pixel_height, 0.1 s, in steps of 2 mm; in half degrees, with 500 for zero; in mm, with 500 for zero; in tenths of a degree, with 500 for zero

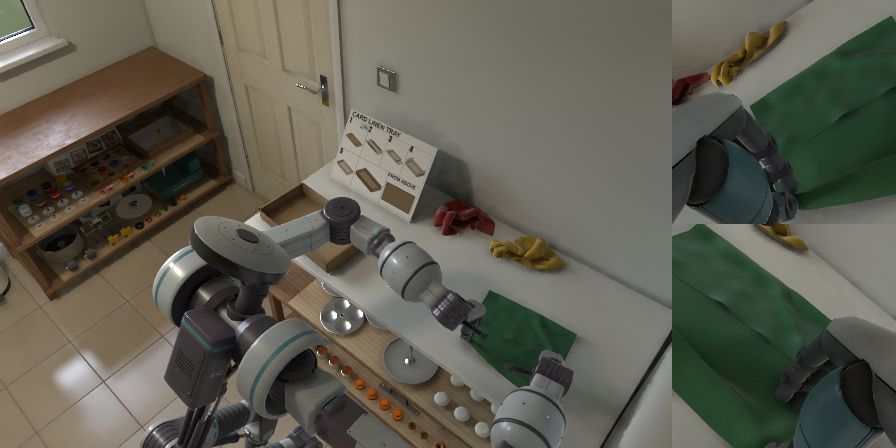R 502 1473 793, 0 100 -1, 55 1 84, 43, tips 21 26 153, 30 90 155, 6 90 154. L 317 1434 943, -2 100 -3, -59 -3 -81, 0, tips 22 -52 151, 30 -69 154, 6 -66 153. Base. Camera 2293, -4 71 71, 100 6 0

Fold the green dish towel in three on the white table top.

R539383408499500501481t501516497i500490498m500495499 L468333429t501489496i500510497m500502499 B500500500
